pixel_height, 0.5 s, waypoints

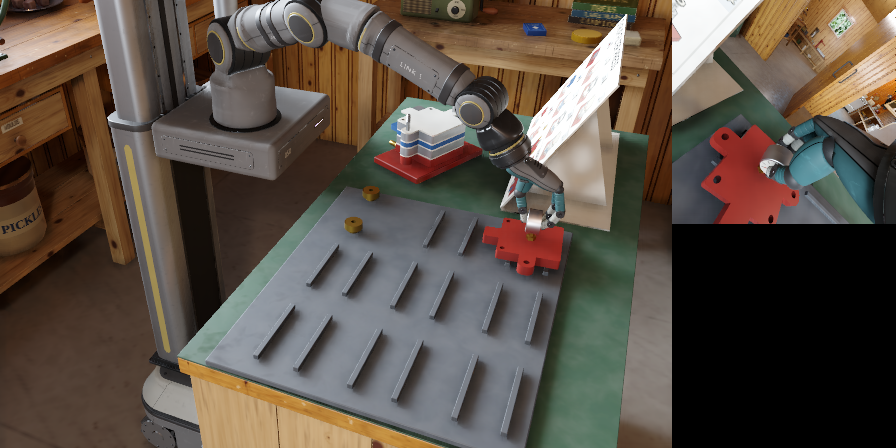R 319 584 903, 0 100 0, 92 0 -39, 16, tips 13 24 104, 20 52 105, 5 53 106. Base. Camera 657, 0 55 84, 100 1 0

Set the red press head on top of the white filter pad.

R535207092500500500485t504531485i496478490m499487495 B500500500
